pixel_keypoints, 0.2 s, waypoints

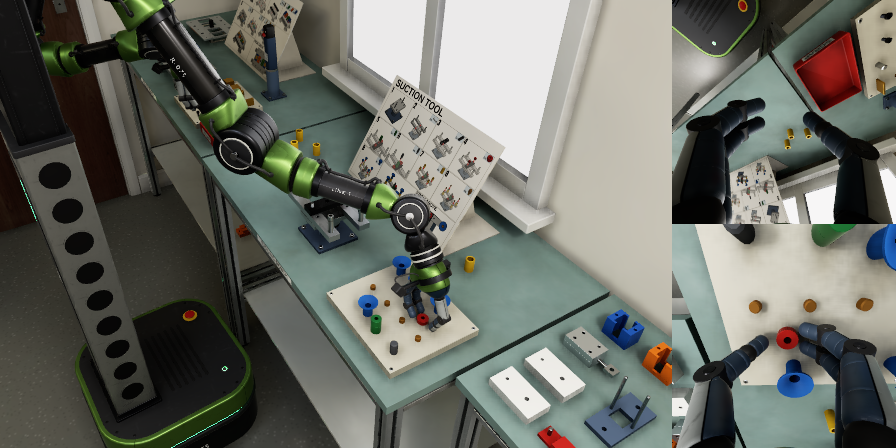R 182 191 1238, 0 78 63, -56 -52 65, 33, tips 0 -26 146, 12 24 146, -12 24 147. L -378 -345 1667, 25 69 68, 17 -73 67, 42, tips 0 30 145, 12 -29 146, -12 -29 146. Base. Camera 970, -1 -78 -63

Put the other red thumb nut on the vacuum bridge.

R593576502597652500578625503t500500499i500500500m500500500 L345257500367302502359324498t500500500i500501500m500501500 B500500500
